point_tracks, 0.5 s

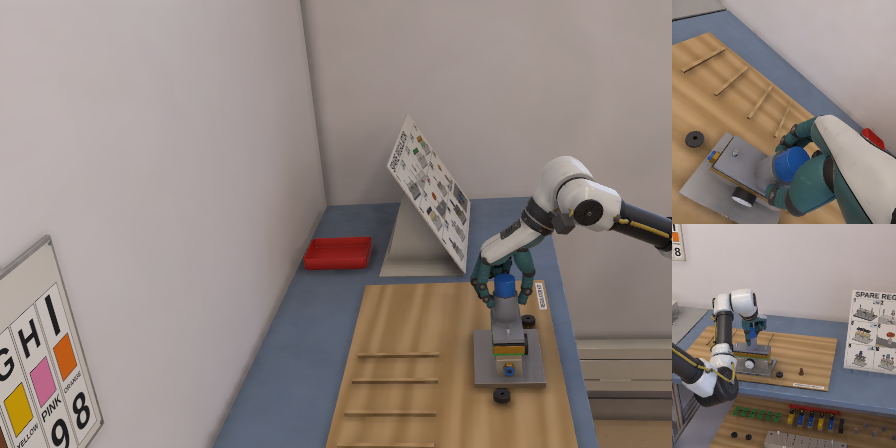R 290 125 1281, 12 92 38, -98 6 18, 37, tips 15 21 125, 24 73 126, 6 73 125, -10 40 66, -21 39 59. Base. Camera 776, -12 -92 -39
0: (502.2, 232.3, 1.236)
1: (521.9, 295.8, 1.276)
2: (487.8, 297.1, 1.286)
3: (0.015, 0.021, 0.125)
4: (0.024, 0.073, 0.126)
5: (0.006, 0.073, 0.125)
6: (-0.010, 0.040, 0.066)
7: (-0.021, 0.039, 0.059)
base: (0.000, 0.000, 0.000)

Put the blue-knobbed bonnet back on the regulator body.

0: (502.0, 232.6, 1.236)
1: (516.5, 296.3, 1.278)
2: (492.8, 297.2, 1.285)
3: (0.017, 0.047, 0.117)
4: (0.022, 0.058, 0.122)
5: (0.006, 0.058, 0.121)
6: (-0.010, 0.040, 0.061)
7: (-0.020, 0.039, 0.055)
